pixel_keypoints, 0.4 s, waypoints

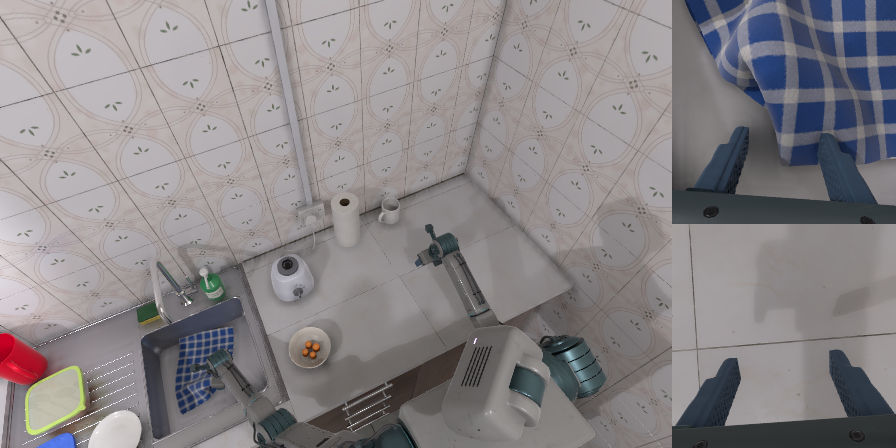R 354 139 1520, -8 32 94, 91 -36 21, 70. L -437 591 1483, -20 59 78, 0 -79 61, 54. Camera 2236, -8 -63 -77

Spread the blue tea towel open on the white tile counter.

L385716509388713510383747506
